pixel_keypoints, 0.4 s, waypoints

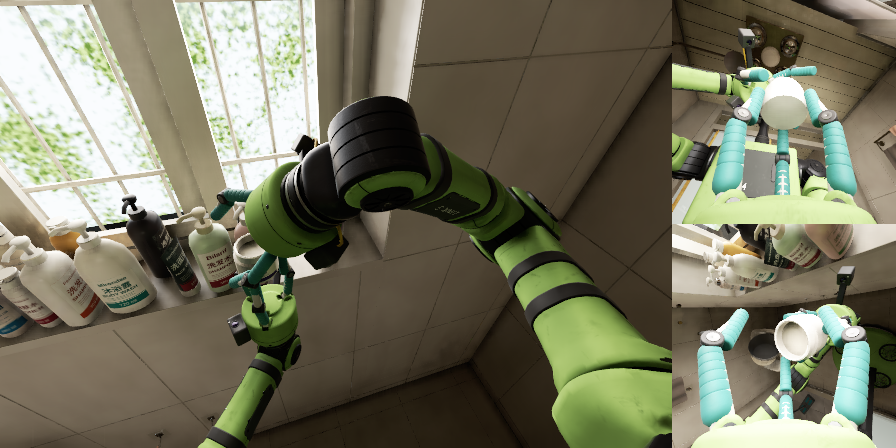R -115 26 370, -63 32 70, 71 -13 70, 86. L -104 55 391, 0 -76 -65, -89 -30 35, 52. Camera 550, 0 -76 -65

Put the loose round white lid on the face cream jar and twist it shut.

R477416414376491434457478443 L435634499405549492439571506
